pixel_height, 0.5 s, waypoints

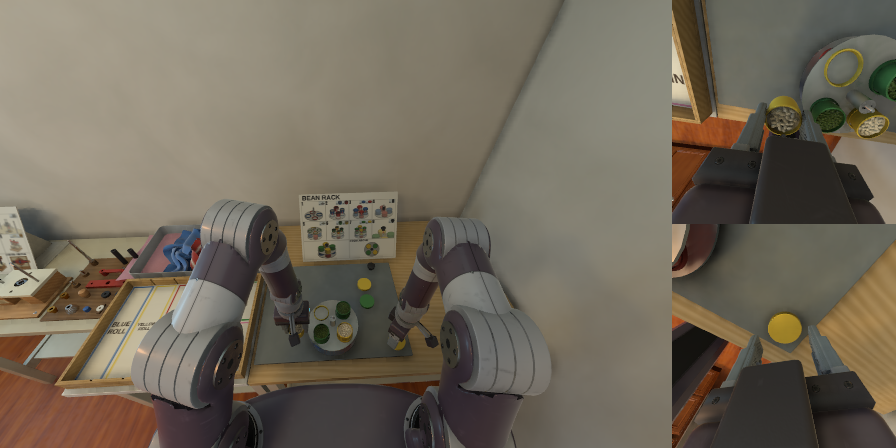R 204 797 312, 0 100 0, 67 0 74, 67. L -123 739 312, 0 100 1, 100 0 5, 49. Base. Camera 861, 0 69 72, 100 0 0

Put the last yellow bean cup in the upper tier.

R397333064500500500500 L318304134499500500489 B500500500
